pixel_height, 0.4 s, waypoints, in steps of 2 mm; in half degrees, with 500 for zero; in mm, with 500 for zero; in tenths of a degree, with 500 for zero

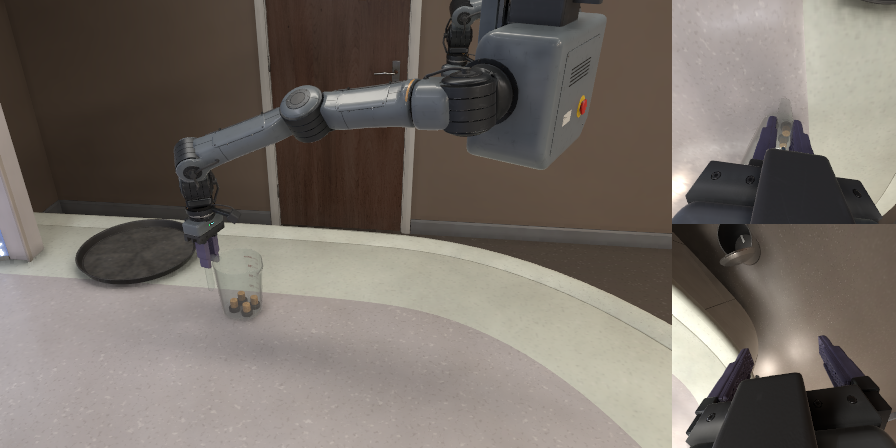R 376 552 1837, 0 100 0, 59 0 80, 94. L -329 764 1222, 3 100 -2, 46 0 89, 22. Base. Camera 1809, -1 48 88, 100 2 0

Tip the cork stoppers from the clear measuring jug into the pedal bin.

L208257525500500500478 B500500500
